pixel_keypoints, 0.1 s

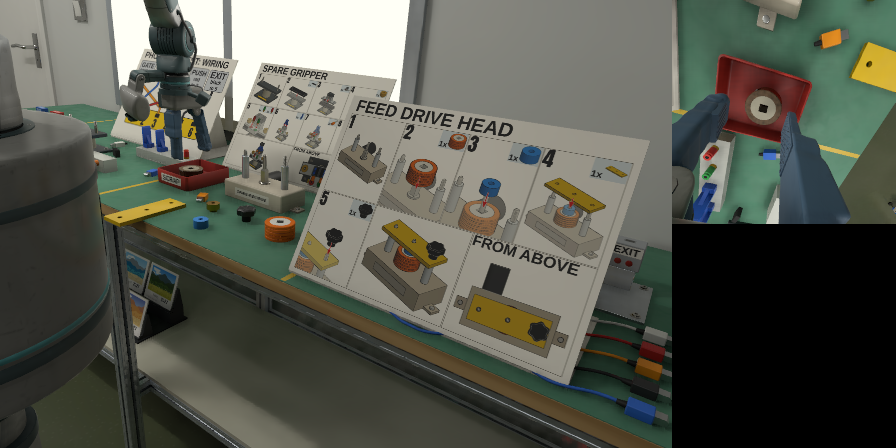R -360 -162 1129, -6 93 36, -59 26 -77, 65. Base. Camera 364, 6 -93 -37

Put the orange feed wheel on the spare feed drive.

R341300484361378487327386484 B500500500
